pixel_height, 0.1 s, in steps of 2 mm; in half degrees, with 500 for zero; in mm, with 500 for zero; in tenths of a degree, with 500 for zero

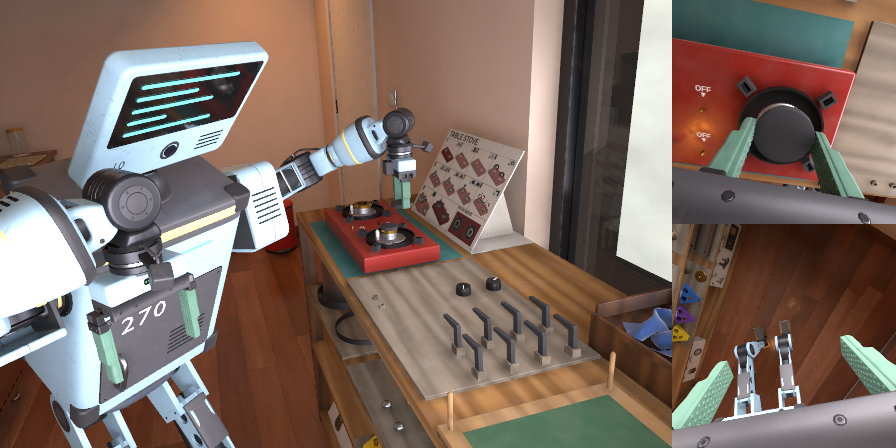R -269 369 600, 0 100 0, -60 0 -80, 110. L 144 424 1346, 0 100 0, 20 0 -98, 56. Base. Camera 1479, -3 33 94, 100 8 0

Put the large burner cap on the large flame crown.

R155348555 L392195528500498500490 B500500500
